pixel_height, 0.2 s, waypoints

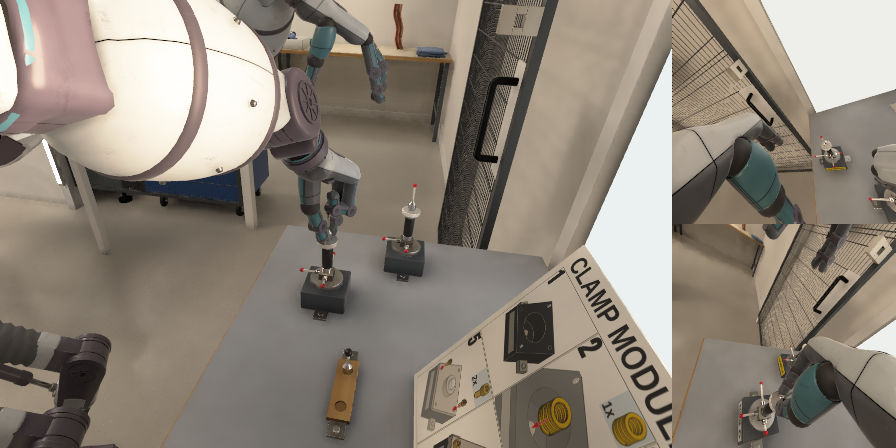R -2 344 554, 0 100 0, 69 0 73, 0, tips 20 44 153, 24 71 155, 9 55 79. L 16 162 734, 0 100 0, -97 0 -24, 119, tips 21 14 152, 30 -130 154, 6 -130 154. Base. Camera 496, 2 52 86, 100 -3 0

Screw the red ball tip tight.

R327227154500505500500t503518494i503483494m500499501 L341093335
